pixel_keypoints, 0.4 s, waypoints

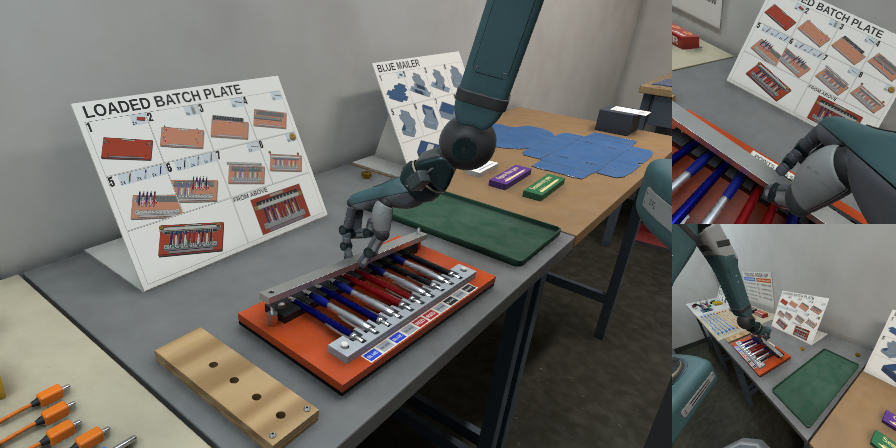R 33 49 827, -25 95 18, -74 -31 60, 4, tips 16 35 124, 15 64 125, 7 45 63. Base. Camera 460, 5 -90 -42

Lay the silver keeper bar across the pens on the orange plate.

R542436499527551501517545498t503526489i504475490m500500500 B500500500
